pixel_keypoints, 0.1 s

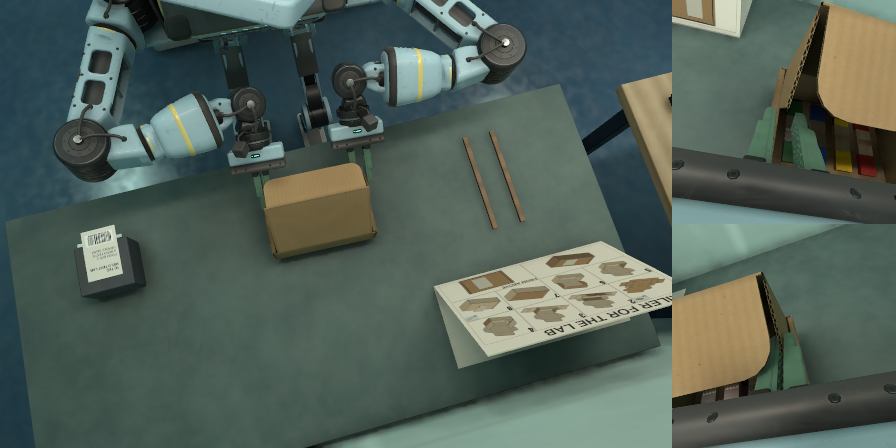R -147 -44 1070, 16 94 31, -98 17 -2, 2. L 57 -105 1107, 15 91 39, -98 19 -6, 18. Base. Camera 1986, 1 -21 -98

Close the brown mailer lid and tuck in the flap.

R419387501433468502426470503 L527344482525425494542420494 B500500500
